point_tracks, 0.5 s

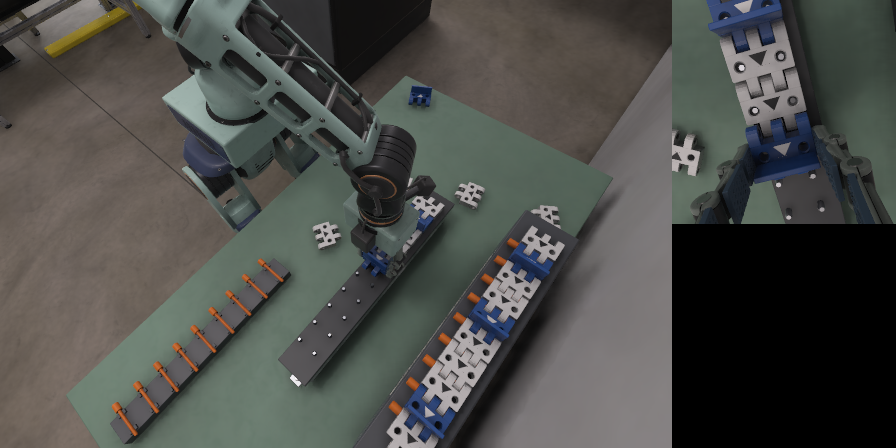R 78 62 653, 8 47 88, 75 56 -36, 55. Base. Camera 708, -8 -47 -88
0: (378.7, 226.7, 0.548)
1: (361.1, 244.8, 0.667)
2: (393.0, 268.6, 0.640)
base: (0.000, 0.000, 0.000)

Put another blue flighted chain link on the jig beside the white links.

0: (378.6, 231.3, 0.559)
1: (363.5, 250.0, 0.676)
2: (390.4, 270.1, 0.653)
